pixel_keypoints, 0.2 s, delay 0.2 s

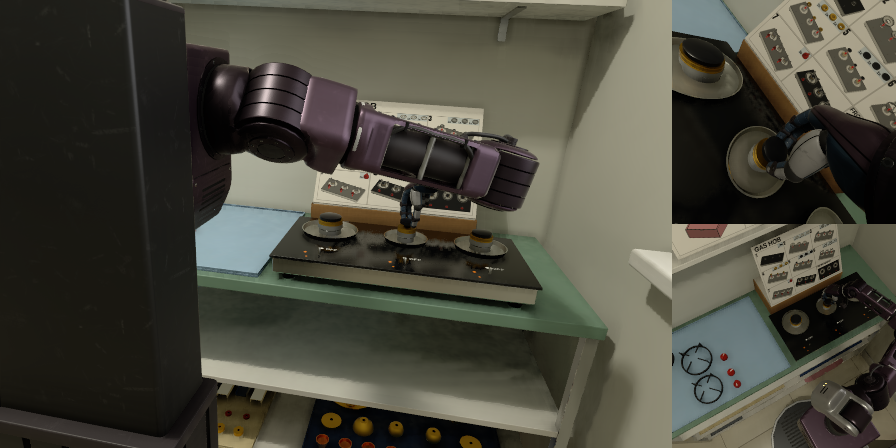R 172 -10 995, -10 94 33, -21 -35 91, 28, tips 12 18 105, 20 60 106, 5 57 106, -9 36 47, -18 35 43. Base. Camera 417, 6 -94 -33

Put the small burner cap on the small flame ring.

R581418501575498508570491495t502516496i499489498m500494498r500500500l500500500 B500500500
